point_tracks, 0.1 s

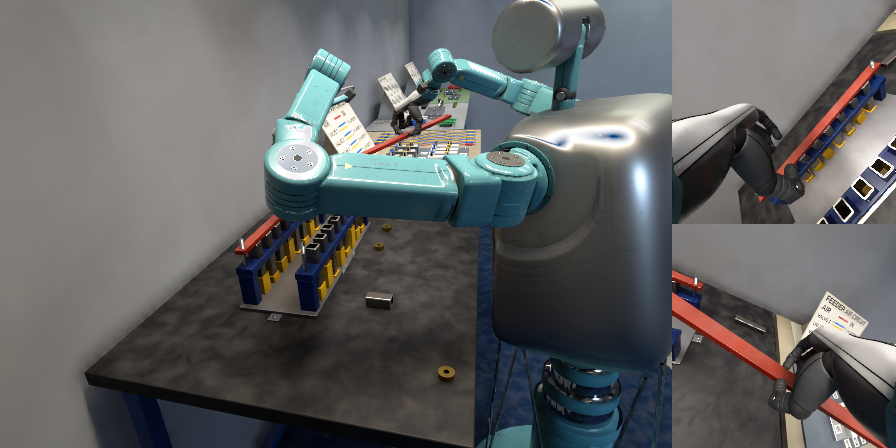R 208 -256 1269, 4 94 34, -67 -23 71, 9, tips 16 30 107, 18 62 108, 6 45 62. L -86 -117 929, 8 92 39, 88 12 -45, 28, tips 16 -17 107, 17 -76 108, 6 -44 74. Base. Camera 502, -8 -92 -39
0: (405.9, 94.0, 1.228)
1: (409.2, 136.7, 1.259)
2: (401.5, 135.9, 1.279)
3: (0.016, 0.030, 0.107)
4: (0.018, 0.062, 0.108)
5: (0.006, 0.045, 0.062)
10: (288.4, 112.4, 0.882)
11: (304.6, 169.5, 0.918)
12: (285.9, 168.1, 0.940)
13: (0.016, -0.017, 0.107)
14: (0.017, -0.076, 0.108)
15: (0.006, -0.044, 0.074)
base: (0.000, 0.000, 0.000)

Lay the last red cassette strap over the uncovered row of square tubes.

0: (406.0, 93.7, 1.227)
1: (408.0, 136.3, 1.261)
2: (402.7, 135.7, 1.275)
3: (0.016, 0.038, 0.103)
4: (0.020, 0.051, 0.102)
10: (288.4, 112.3, 0.881)
11: (304.6, 169.5, 0.918)
12: (285.9, 168.1, 0.939)
13: (0.016, -0.017, 0.106)
base: (-0.017, 0.017, 0.103)
